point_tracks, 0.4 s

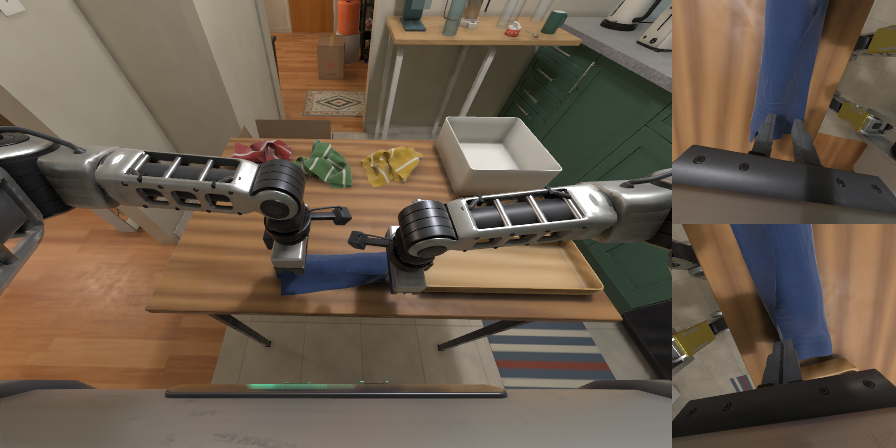R 118 109 475, 0 49 87, 1 -87 49, 2. L -73 78 457, 0 58 81, -1 81 -58, 24. Base. Head 0 54. Camera 1339, 0 -58 -81
0: (405.9, 253.1, 0.370)
1: (391.1, 279.4, 0.469)
2: (390.0, 269.2, 0.480)
10: (289.7, 228.0, 0.360)
11: (298.0, 271.4, 0.444)
12: (300.3, 251.7, 0.470)
base: (0.000, 0.000, 0.000)
head: (0.000, 0.948)

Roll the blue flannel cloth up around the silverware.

0: (408.0, 269.5, 0.358)
1: (391.6, 288.2, 0.462)
2: (390.5, 275.9, 0.473)
10: (289.7, 228.0, 0.360)
11: (297.9, 271.3, 0.445)
12: (300.3, 251.7, 0.470)
